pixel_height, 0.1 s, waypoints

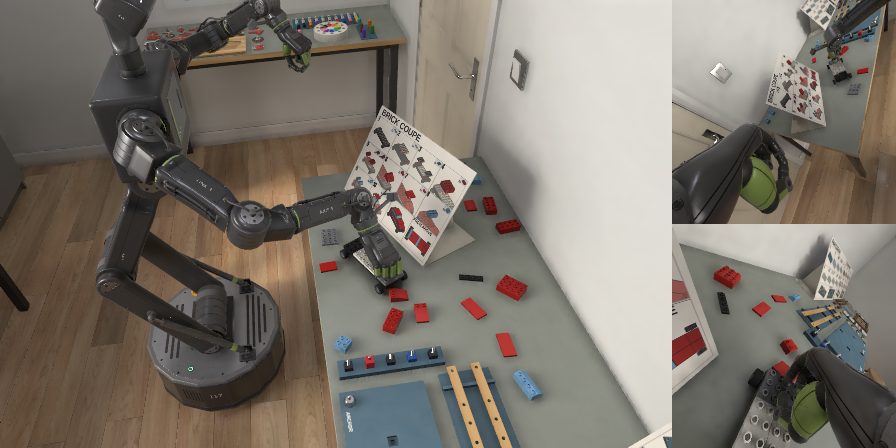R 87 1023 909, 4 100 -2, 56 -4 -83, 0, tips 17 36 106, 19 58 108, 6 43 74, -10 40 66, -22 39 59. L -158 736 1527, 0 100 0, -85 1 53, 0, tips 17 -42 106, 20 -51 108, 7 -45 64, -10 -42 57, -21 -42 52. Base. Camera 1061, -3 68 74, 100 5 0

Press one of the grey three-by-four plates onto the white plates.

R387276027499500499499t500499500i500500500m500500500r500500500l500500500 L298071324500500500500t504480485i504518486m500500500r500500500l500500500 B500500500
